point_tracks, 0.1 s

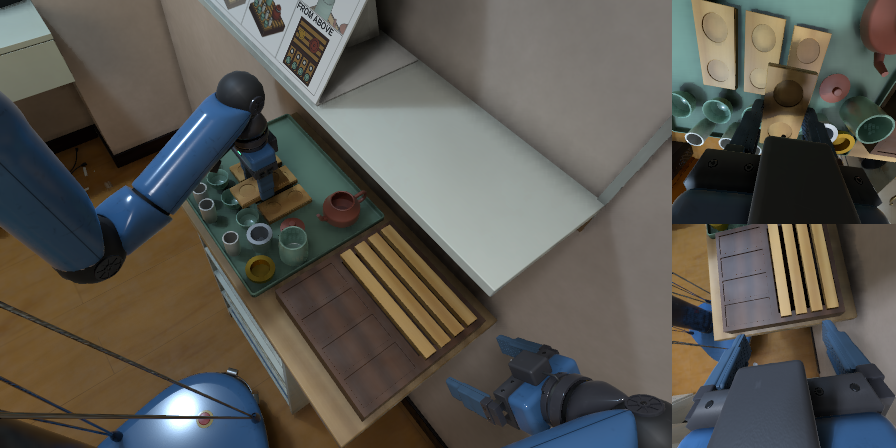R 208 203 618, -41 -1 91, 81 -47 36, 94. L -156 -84 881, -2 54 84, 59 69 -43, 51. Base. Camera 778, 5 -56 -83
0: (555.8, 397.3, 0.509)
1: (453.4, 390.4, 0.598)
2: (508.4, 343.1, 0.639)
10: (249.3, 140.1, 0.780)
11: (267.2, 193.3, 0.866)
12: (249.0, 170.5, 0.896)
base: (0.000, 0.000, 0.000)

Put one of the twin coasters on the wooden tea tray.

0: (555.9, 397.3, 0.509)
1: (453.4, 390.3, 0.598)
2: (508.4, 343.0, 0.639)
10: (257.8, 153.9, 0.755)
11: (275.5, 206.3, 0.842)
12: (257.5, 183.6, 0.871)
